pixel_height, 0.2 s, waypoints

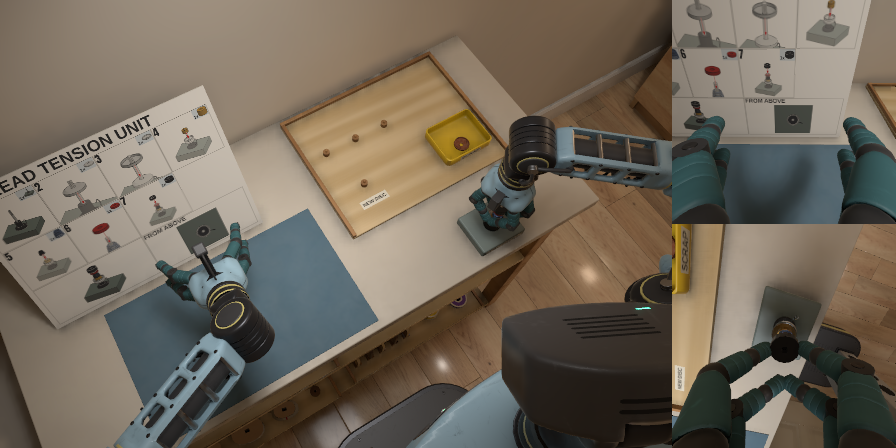R 284 963 464, -1 100 -1, 74 0 -67, 21, tips 18 -18 130, 19 20 131, -19 6 127, -19 -5 126. L -220 911 360, -42 57 71, 86 0 51, 112, tips 19 66 131, 19 -66 131, -19 -66 131, -19 66 131. Base. Camera 1062, 0 91 42, 100 0 0

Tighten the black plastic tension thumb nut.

R492208100500543500486t500519493i500470486m500485492r500515492
